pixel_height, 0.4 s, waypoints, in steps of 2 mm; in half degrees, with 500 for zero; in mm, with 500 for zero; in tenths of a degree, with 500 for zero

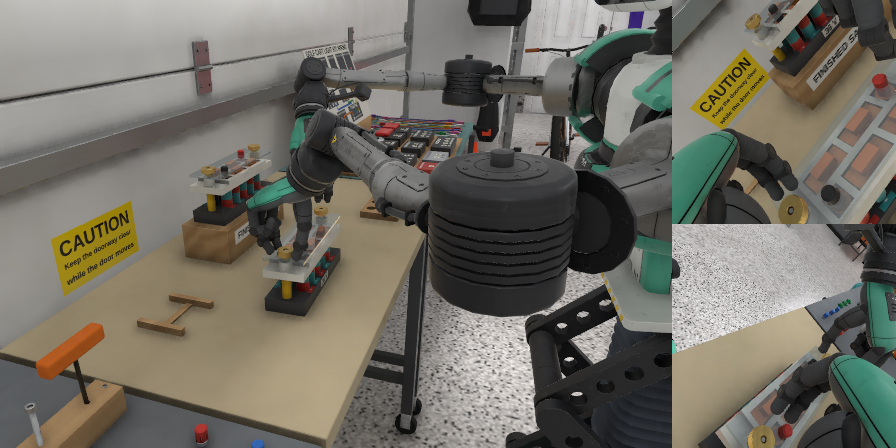R -26 307 894, 0 100 -4, 9 -4 -100, 31, tips 15 24 124, 24 69 125, 7 70 125, -10 40 66, -21 39 60. L -79 337 713, -3 100 2, 80 3 -59, 31, tips 15 -23 124, 24 -69 126, 6 -69 125, -10 -40 66, -21 -39 59. Base. Camera 1298, 0 38 92, 100 0 0

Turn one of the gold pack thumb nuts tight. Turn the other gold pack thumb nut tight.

R321191495501497500501t500500500r500500500l500500500 L284247480500500500499t500499501i500500500m500500500r500500500l501500500 B500500500
